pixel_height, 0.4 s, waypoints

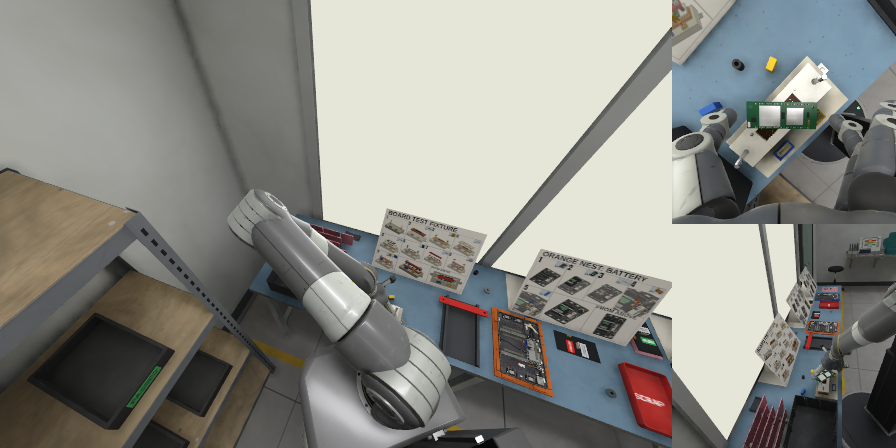R 169 959 407, 32 94 12, 36 0 -93, 128, tips 0 -77 176, 30 122 160, 0 74 178, -30 124 157. Base. Camera 1061, 0 76 65, 100 0 0

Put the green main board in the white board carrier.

R377301106510537514480t500510500i500502498m500488499r500500500 B500500500
